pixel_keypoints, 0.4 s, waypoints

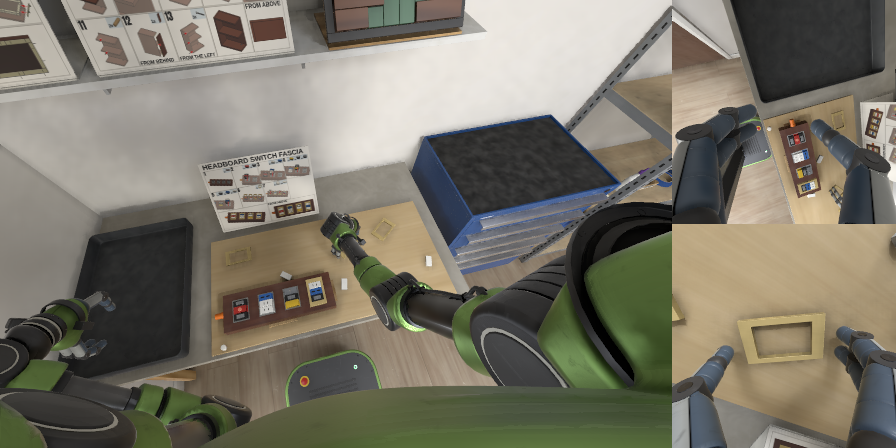R 44 78 1083, 0 51 86, -67 64 -38, 112, tips 0 -66 145, 12 64 146, -12 64 146. L -523 225 598, -19 36 91, 9 -92 38, 59, tips 0 39 145, 12 -38 147, -12 -38 146. Base. Head -14 59. Camera 1010, 0 -51 -86

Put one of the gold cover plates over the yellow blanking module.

R511508513519515509500545513t500500500i500500500m500500500 L227647499274621499259678499t500500500i500500500m500500500 B500500500 E501500
